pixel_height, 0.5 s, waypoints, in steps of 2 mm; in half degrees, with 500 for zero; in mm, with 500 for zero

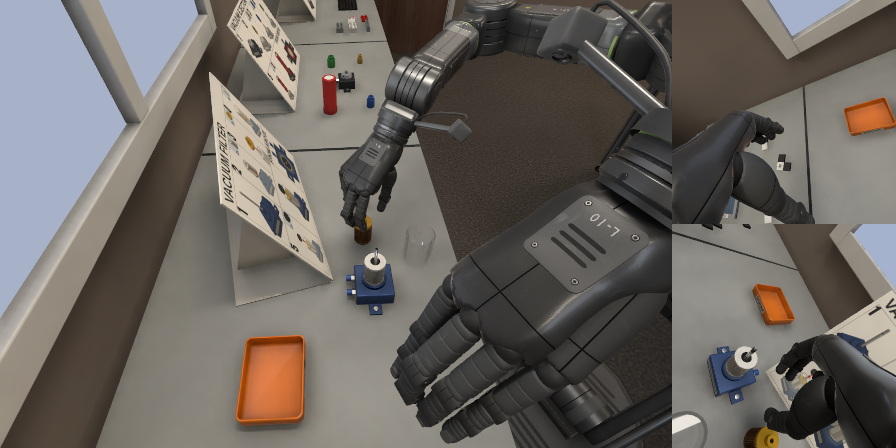R 48 464 441, 0 100 -1, -71 -1 -70, 42, tips 15 18 124, 24 75 125, 7 75 125, -10 40 66, -21 39 59. L 95 256 113, 0 100 0, 91 0 42, 96, tips 15 12 123, 21 -106 124, 4 -106 125, -13 -107 122, -28 -104 102. Camera 1457, -2 74 67, 100 3 0

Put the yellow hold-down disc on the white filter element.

R364206478500500500490t500509499i500494500m500495500r500500500l500500500 L474341600
